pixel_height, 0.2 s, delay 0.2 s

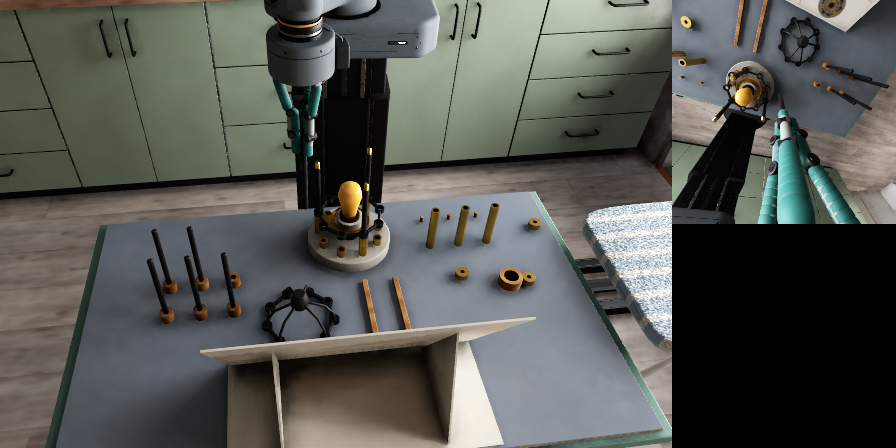R -50 572 793, -1 100 -1, -35 -1 -94, 9. Base. Camera 863, 0 69 72, 100 -1 0

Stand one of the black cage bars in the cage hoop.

R352110335501500499497 B500500500
